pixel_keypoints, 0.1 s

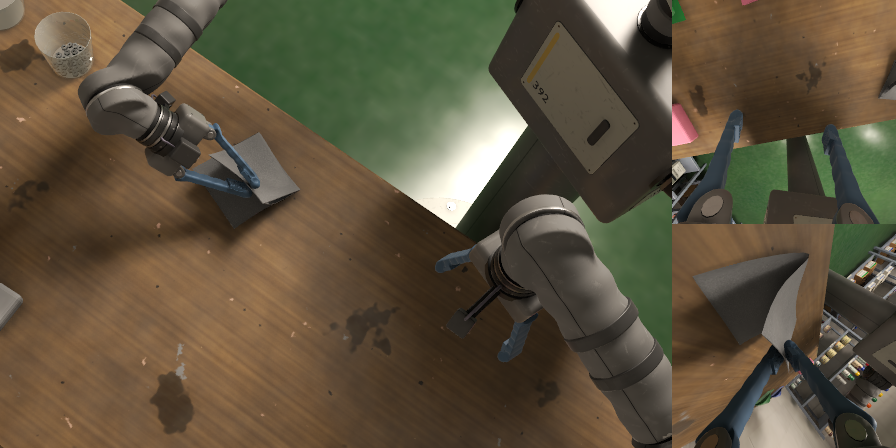R -140 -63 1284, 69 44 58, 65 -73 -22, 3. L 186 107 1059, -11 35 93, -55 -80 24, 124. Camera 1261, 11 -35 -93

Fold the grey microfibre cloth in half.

R348389504405450504411437504
